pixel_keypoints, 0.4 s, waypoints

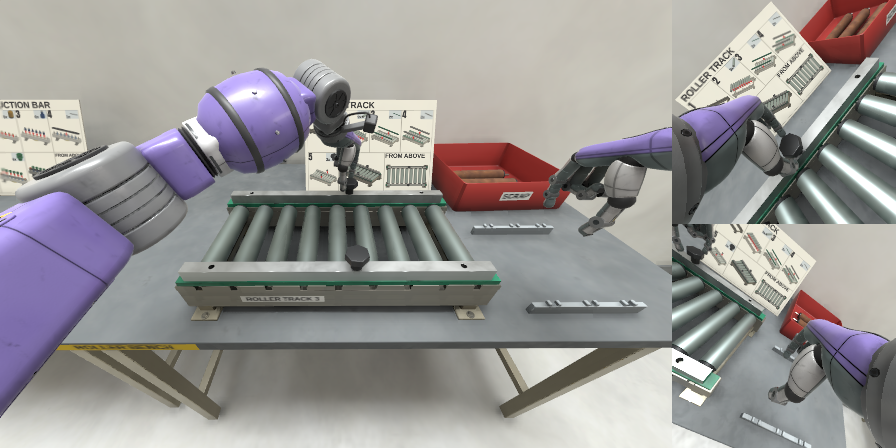R 357 -18 344, 0 78 63, 0 -63 78, 36, tips 15 12 124, 15 82 126, 7 44 74, -10 41 66. L 27 -106 535, -1 78 63, -36 58 -73, 27, tips 15 -18 125, 15 -76 126, 6 -44 74, -10 -41 66. Base. Head 0 39. Camera 1204, 0 -78 -63

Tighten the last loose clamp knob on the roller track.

R794361500746500494715465505t500499500i500500499m500500500r500500500 L514358505509443499515428509t500500500i500500500m500500500r500500500 B500500500
